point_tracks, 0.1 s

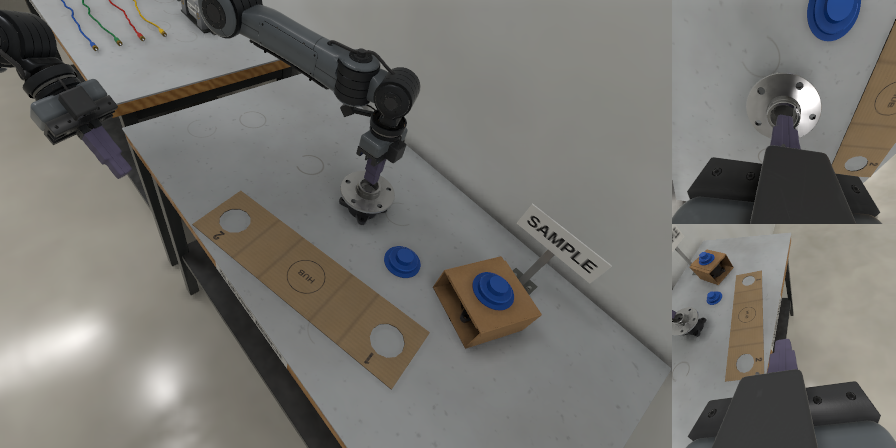R -327 -85 603, 52 80 29, -59 58 -56, 0. L 79 -105 867, -14 61 78, -67 51 -53, 0. Base. Camera 710, 14 -61 -78
0: (62.5, 96.3, 0.568)
1: (125.0, 163.8, 0.608)
2: (113.3, 170.5, 0.597)
10: (384.2, 131.4, 0.773)
11: (368.1, 177.0, 0.861)
12: (373.9, 172.9, 0.872)
base: (0.000, 0.000, 0.000)

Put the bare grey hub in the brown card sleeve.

0: (62.4, 96.3, 0.568)
1: (125.0, 163.9, 0.608)
2: (113.2, 170.5, 0.597)
10: (382.5, 136.5, 0.784)
11: (366.8, 181.0, 0.872)
12: (372.5, 176.9, 0.883)
